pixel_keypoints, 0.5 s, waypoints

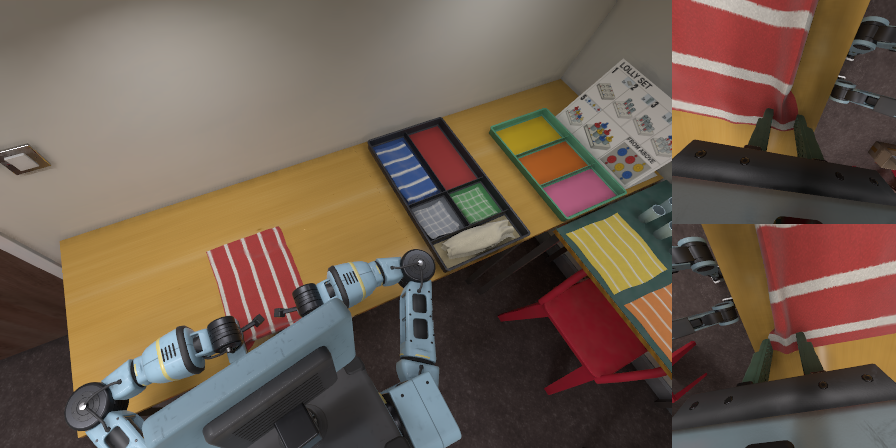R -81 297 1093, -4 46 89, -40 -82 41, 34. L -285 370 1047, -4 46 89, 40 82 -41, 30. Base. Camera 1943, 4 -46 -89

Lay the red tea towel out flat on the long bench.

R472625499 L396672501408694501403670501
